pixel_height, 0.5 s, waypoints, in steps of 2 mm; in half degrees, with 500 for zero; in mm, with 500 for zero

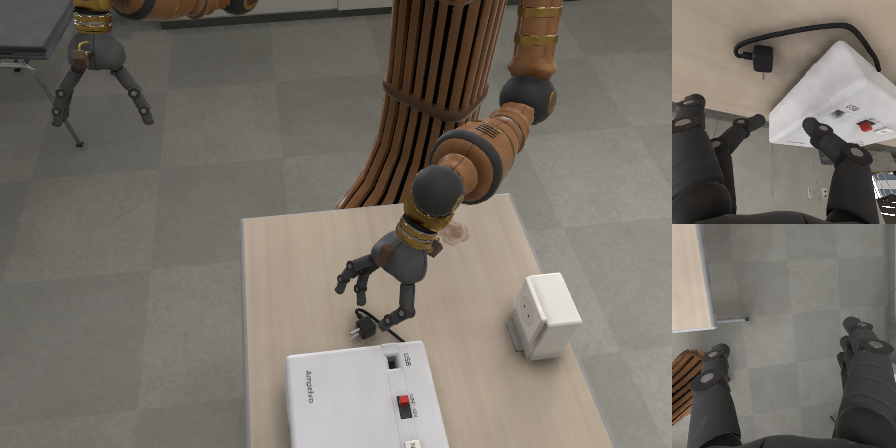R -416 685 797, -8 92 -40, -99 -13 -10, 126, tips 0 -75 145, 23 74 147, 0 74 147, -23 74 147. L 62 832 484, -37 86 -36, 57 -10 -82, 43, tips 0 31 145, 23 -90 139, 0 -30 147, -23 -64 147. Camera 1678, 0 78 62, 100 0 0

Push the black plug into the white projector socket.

R103114496 L379295407521500494501t500500500i500500500m500500500r500500500
